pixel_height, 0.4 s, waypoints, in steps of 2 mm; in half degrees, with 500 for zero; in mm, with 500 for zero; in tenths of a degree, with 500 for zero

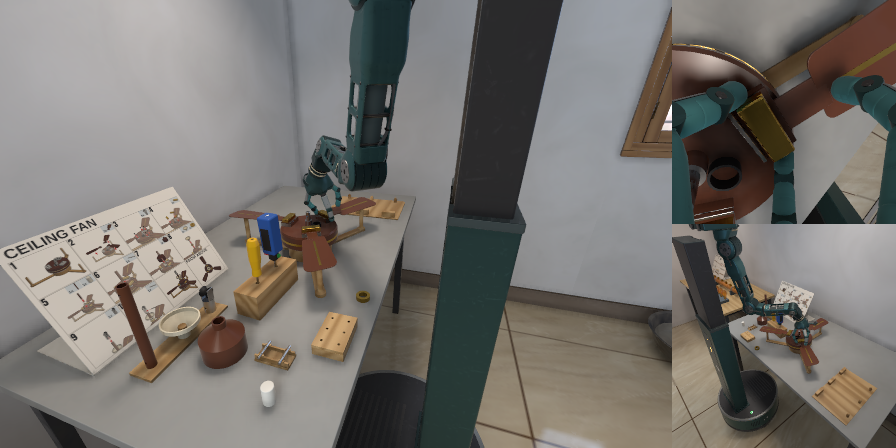R -40 401 1000, 23 95 23, 95 -16 -28, 71, tips 0 -41 153, 42 25 153, -36 21 154. Base. Camera 1249, -1 41 91, 100 3 0

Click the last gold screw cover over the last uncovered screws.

R327210424501500500485t500505499i501500500m511494498 B500500500
